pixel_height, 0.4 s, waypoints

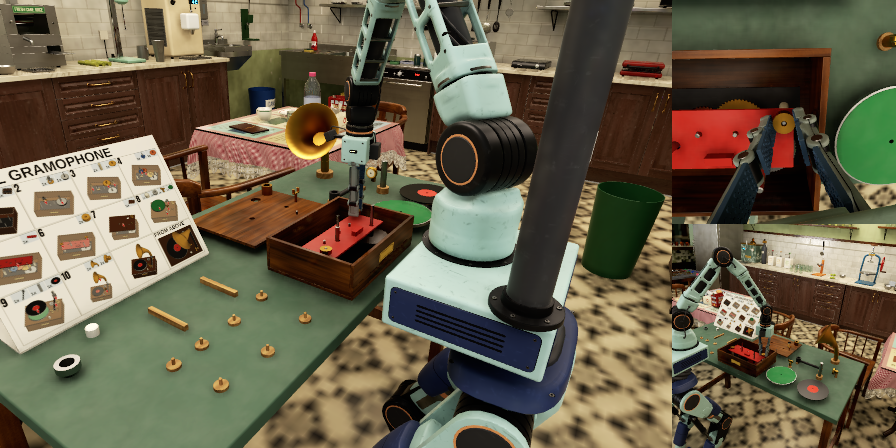R 63 437 1051, 0 100 0, 30 0 95, 25. Base. Camera 530, 1 42 91, 100 -3 0

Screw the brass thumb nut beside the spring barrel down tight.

R355204093500528500476 B500500500
